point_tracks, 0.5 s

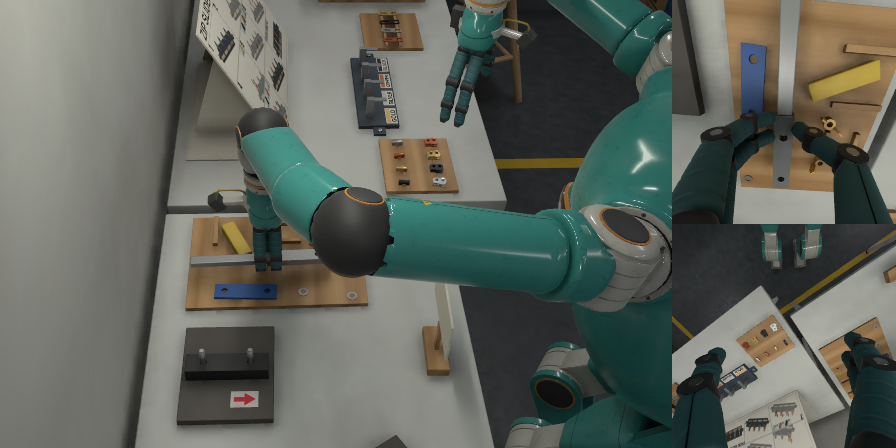R 209 -208 1277, -3 72 69, -47 60 -65, 126, tips 0 -75 146, 12 74 147, -12 74 147. L -106 46 1274, -3 72 69, -9 -69 72, 16, tips 0 17 144, 12 -17 146, -12 -16 146. Camera 971, 3 -72 -69
0: (481.2, 20.9, 1.193)
1: (485.5, 67.0, 1.324)
2: (451.7, 113.7, 1.229)
3: (0.000, -0.075, 0.146)
4: (0.012, 0.074, 0.147)
5: (-0.012, 0.074, 0.147)
10: (264.6, 195.4, 1.191)
11: (266.9, 244.6, 1.287)
12: (267.5, 261.3, 1.262)
13: (0.000, 0.017, 0.144)
14: (0.012, -0.017, 0.146)
15: (-0.012, -0.016, 0.146)

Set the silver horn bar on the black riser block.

0: (481.4, 21.0, 1.193)
1: (485.7, 67.1, 1.324)
2: (451.9, 113.8, 1.229)
10: (264.2, 176.0, 1.157)
11: (264.8, 231.5, 1.248)
12: (268.9, 240.9, 1.233)
13: (0.000, -0.003, 0.134)
14: (0.012, 0.001, 0.138)
15: (-0.012, 0.002, 0.139)
